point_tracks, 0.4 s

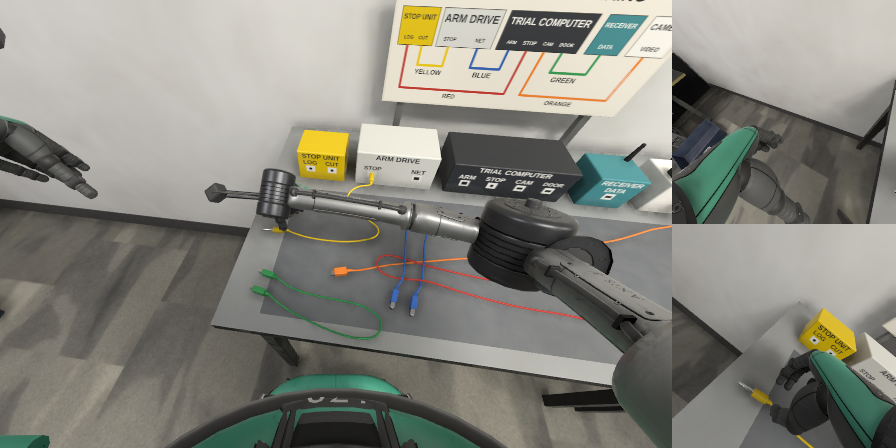R -119 -12 603, -8 60 80, 1 -80 60, 27, tips 15 26 124, 24 68 125, 6 68 125, -10 41 66, -21 39 60. L -404 -72 410, 32 53 78, 70 42 -58, 96, tips 15 12 123, 21 -106 124, 4 -106 125, -13 -107 122, -28 -104 102. Base. Head 0 49. Camera 526, 0 -59 -81
0: (279.6, 180.6, 0.507)
1: (282.8, 226.1, 0.589)
2: (285.5, 210.2, 0.617)
3: (0.015, 0.026, 0.124)
4: (0.024, 0.068, 0.125)
5: (0.006, 0.068, 0.125)
6: (-0.010, 0.041, 0.066)
7: (-0.021, 0.039, 0.060)
10: (-25.9, 111.8, 0.316)
11: (86.3, 190.2, 0.376)
12: (77.0, 166.6, 0.443)
13: (0.015, 0.012, 0.123)
14: (0.021, -0.106, 0.124)
15: (0.004, -0.106, 0.125)
16: (-0.013, -0.107, 0.122)
17: (-0.028, -0.104, 0.102)
base: (0.000, 0.000, 0.000)
head: (-0.001, 0.848)

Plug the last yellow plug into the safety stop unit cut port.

0: (277.6, 187.0, 0.518)
1: (280.7, 230.8, 0.600)
2: (284.0, 215.0, 0.628)
3: (0.015, 0.025, 0.124)
7: (-0.021, 0.039, 0.059)
head: (-0.002, 0.847)
